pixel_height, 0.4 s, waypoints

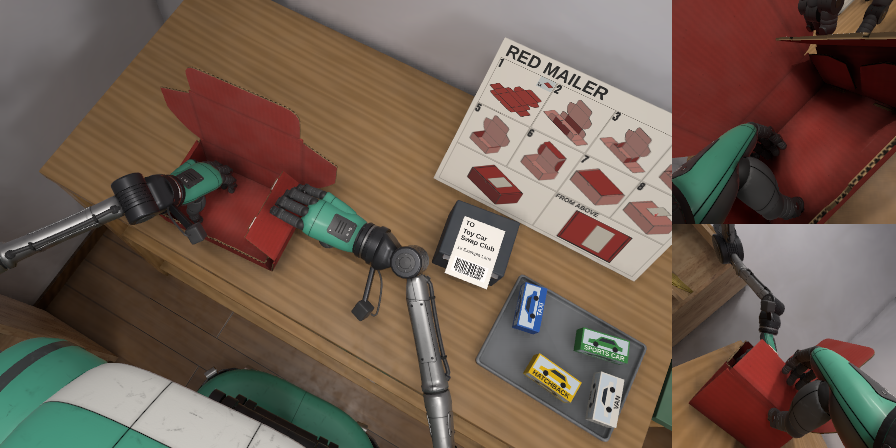R -59 859 320, -55 72 43, -70 -67 23, 47, tips 15 19 124, 20 87 123, 4 75 125, -13 75 122, -28 77 110. L -220 944 386, 0 100 1, -62 0 -79, 68, tips 14 -4 124, 21 -88 125, 4 -86 124, -13 -87 121, -27 -90 109. Base. Camera 960, 1 94 34, 100 -2 0

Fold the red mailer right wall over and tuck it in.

R281214085496505479495t500500500i501490502m500500500r500499500l500500500 L214206000499500500496t502496501i500502500m500499501l499500500
